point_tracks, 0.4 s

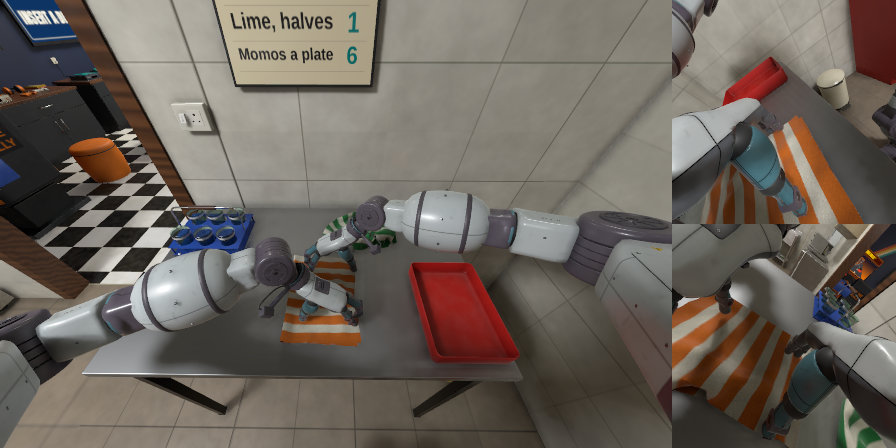R -13 143 744, 0 73 68, -100 -3 3, 119, tips 22 -14 152, 30 129 154, 5 136 154. L -19 259 620, 1 73 69, -100 -3 4, 119, tips 22 15 151, 30 -128 154, 6 -135 154. Base. Head 0 43. Camera 1501, 0 -73 -68
0: (330.6, 241.7, 0.662)
1: (352.0, 266.7, 0.742)
2: (310.2, 265.3, 0.746)
3: (0.022, -0.014, 0.152)
4: (0.030, 0.129, 0.154)
5: (0.005, 0.136, 0.154)
10: (326.9, 294.5, 0.538)
11: (303.3, 315.5, 0.623)
12: (353.4, 317.6, 0.617)
13: (0.022, 0.015, 0.151)
14: (0.030, -0.128, 0.154)
15: (0.006, -0.135, 0.154)
base: (0.000, 0.000, 0.000)
head: (0.000, 0.750)

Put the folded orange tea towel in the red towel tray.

0: (330.3, 230.9, 0.631)
1: (351.7, 258.2, 0.711)
2: (310.2, 256.9, 0.715)
3: (0.022, -0.005, 0.154)
4: (0.030, 0.123, 0.155)
5: (0.006, 0.129, 0.155)
10: (326.6, 284.0, 0.507)
11: (303.0, 307.6, 0.591)
12: (353.2, 309.8, 0.586)
13: (0.021, 0.005, 0.154)
14: (0.030, -0.125, 0.154)
15: (0.006, -0.128, 0.155)
